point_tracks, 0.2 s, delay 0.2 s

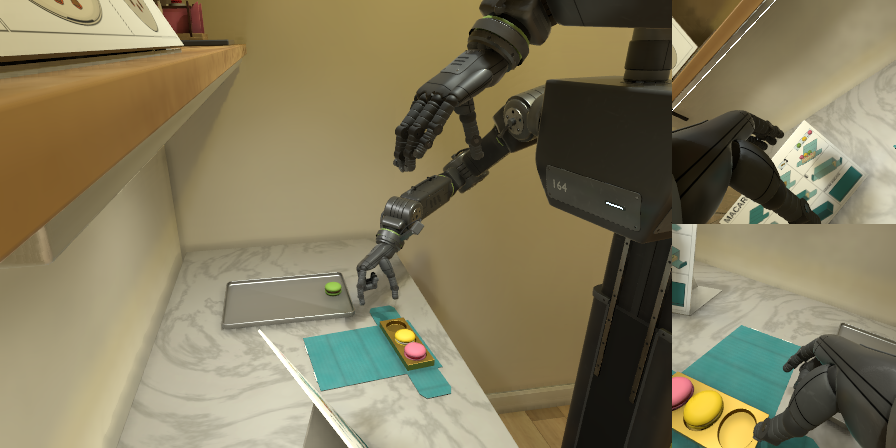R 90 157 988, 16 98 -13, -96 12 -26, 42, tips 13 2 105, 13 76 106, 5 36 62, -8 34 55, -18 32 49. L 120 -79 533, 2 93 37, 94 -14 30, 81, tips 13 10 103, 18 -89 104, 3 -90 105, -11 -90 102, -24 -88 86. Base. Camera 1408, -2 -93 -37
0: (367.8, 241.0, 1.003)
1: (390.7, 293.8, 0.996)
2: (363.5, 298.4, 0.980)
3: (0.013, 0.002, 0.105)
4: (0.013, 0.076, 0.106)
5: (0.005, 0.036, 0.062)
6: (-0.008, 0.034, 0.055)
7: (-0.018, 0.032, 0.049)
10: (446.5, 42.9, 0.488)
11: (476.3, 150.4, 0.548)
12: (399.9, 158.7, 0.518)
13: (0.013, 0.010, 0.103)
14: (0.018, -0.089, 0.104)
15: (0.003, -0.090, 0.105)
16: (-0.011, -0.090, 0.102)
17: (-0.024, -0.088, 0.086)
base: (0.000, 0.000, 0.000)

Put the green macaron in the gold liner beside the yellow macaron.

0: (334.2, 220.5, 1.088)
1: (353.5, 268.9, 1.096)
2: (328.6, 273.1, 1.078)
10: (446.4, 42.8, 0.488)
11: (476.3, 150.2, 0.548)
12: (400.0, 158.5, 0.518)
